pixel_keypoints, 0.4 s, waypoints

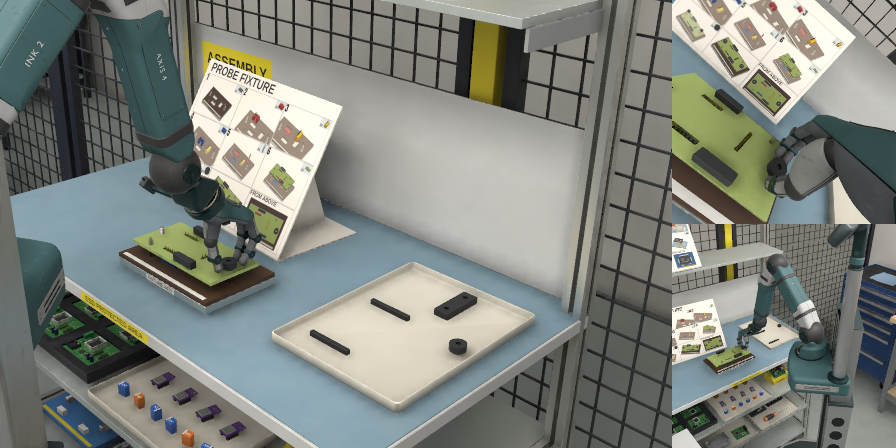R -177 60 1500, -6 88 48, 71 -30 63, 30, tips 15 25 125, 24 70 125, 7 69 126. Base. Camera 1608, 1 -91 -42

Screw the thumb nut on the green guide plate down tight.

R388454504379562497402545502t500500500i500500500 B500500500
